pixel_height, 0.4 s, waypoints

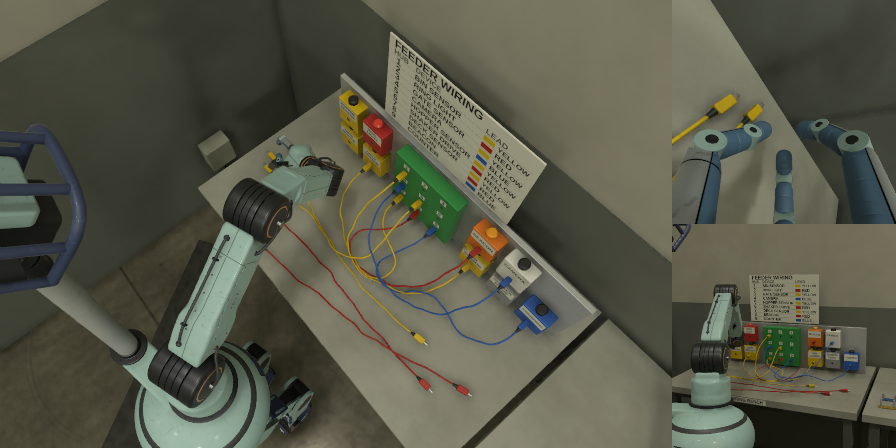R -215 1259 788, -54 50 67, 52 -43 74, 30, tips 0 -23 146, 19 11 146, -20 11 146. Base. Camera 1343, -5 92 40, 100 5 0

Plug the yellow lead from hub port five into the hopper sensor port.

R279159046500499500487t500503499i496498499m504497499 B500500500
